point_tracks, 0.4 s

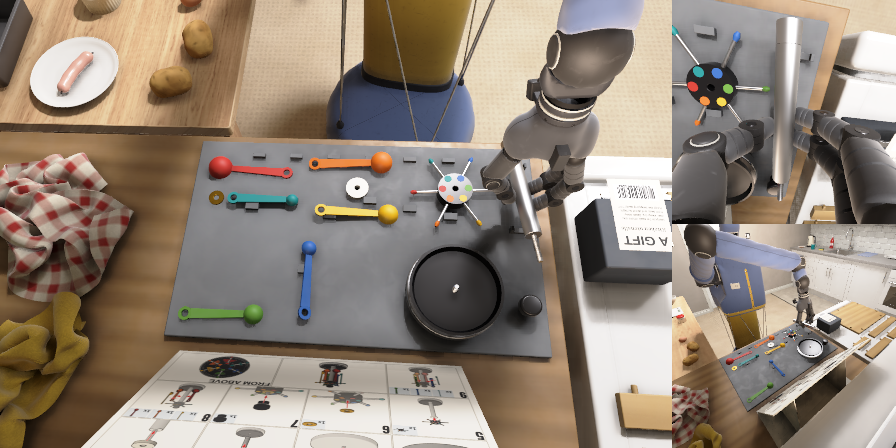R 285 -47 695, 10 50 86, 100 -6 -8, 17, tips 0 -21 176, 15 19 178, -15 19 178. Base. Camera 1555, -5 -38 -92
0: (546.1, 140.3, 0.592)
1: (509.9, 193.0, 0.696)
2: (535.0, 191.5, 0.693)
3: (0.000, -0.021, 0.176)
4: (0.015, 0.019, 0.178)
5: (-0.015, 0.019, 0.178)
base: (0.000, 0.000, 0.000)

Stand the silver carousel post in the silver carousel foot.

0: (506.6, 119.2, 0.573)
1: (508.3, 195.2, 0.646)
2: (523.0, 188.8, 0.646)
3: (0.000, 0.001, 0.166)
4: (0.015, -0.001, 0.170)
5: (-0.015, 0.001, 0.171)
base: (0.000, 0.000, 0.001)
